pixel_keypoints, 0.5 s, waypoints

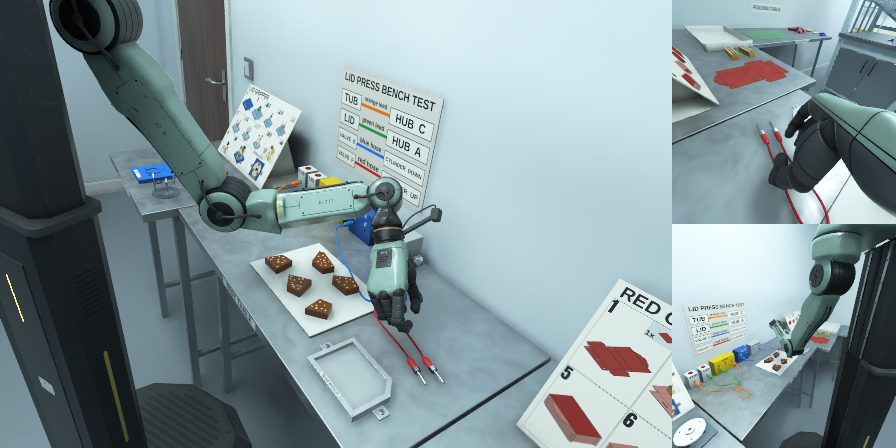R 153 196 864, 36 88 29, -42 44 -80, 18, tips 22 30 128, 23 82 131, 8 52 89, -14 48 80. Base. Camera 641, 8 -87 -49

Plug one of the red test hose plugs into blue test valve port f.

R565602472584673472575692467t500499500i500501500m500500499r500500499 B500500500
